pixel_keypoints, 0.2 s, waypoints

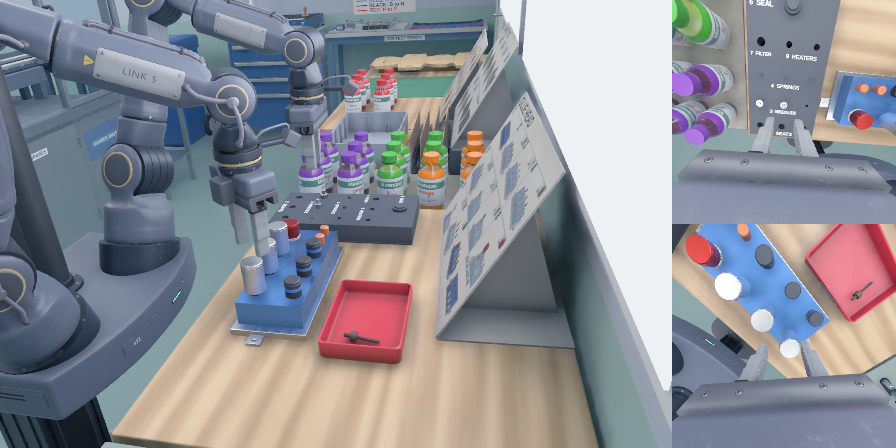R -129 27 834, 7 90 44, 64 29 -71, 47. L -46 -131 1118, 7 90 44, -22 44 -87, 28. Base. Camera 475, -7 -90 -44

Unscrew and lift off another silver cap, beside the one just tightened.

R412404534411501533434522530 L471317500 B500500500
